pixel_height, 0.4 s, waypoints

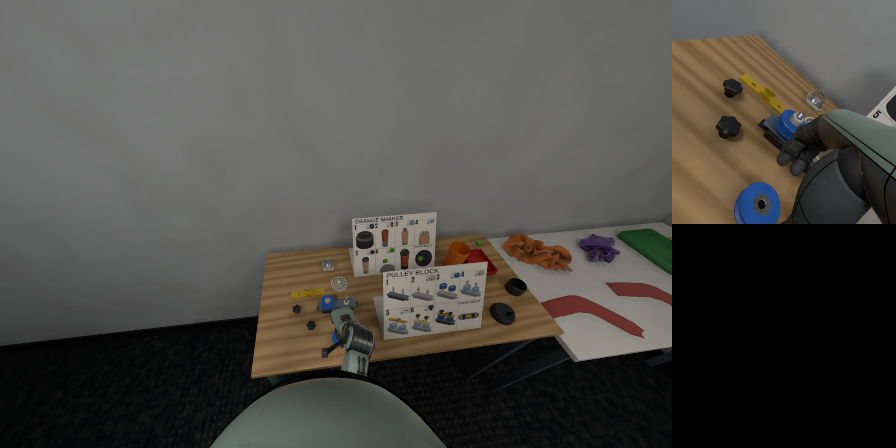R 13 903 345, 0 100 0, -25 0 97, 72, tips 19 10 148, 31 102 150, 8 101 150, -13 48 79. Base. Head -5 43. Camera 976, 0 69 73, 100 0 0

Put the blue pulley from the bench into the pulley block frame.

R338334037503500500499t500502500i500499500m500499500r500500500 B500500500
